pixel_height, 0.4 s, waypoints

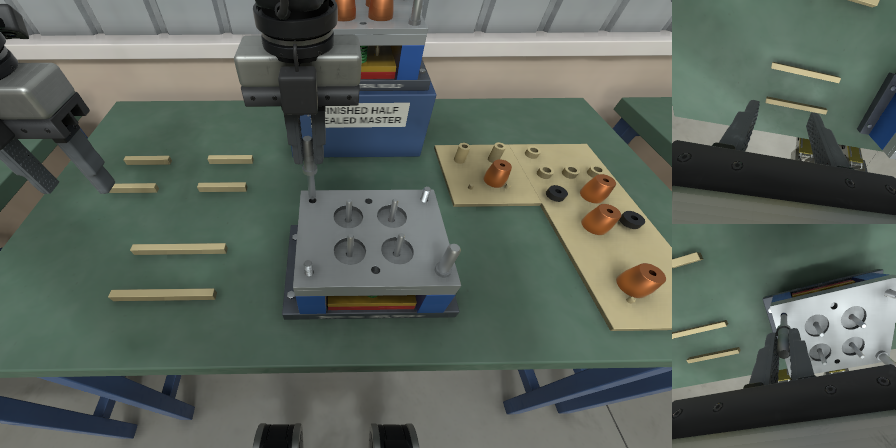R -33 241 300, 0 100 0, 100 0 1, 13. L -299 246 255, 1 100 0, 100 -1 0, 56. Base. Head 0 52. Camera 420, 0 79 62, 100 0 0

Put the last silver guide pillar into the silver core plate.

R308154173501500500487 L072179174 B500500500 E500500
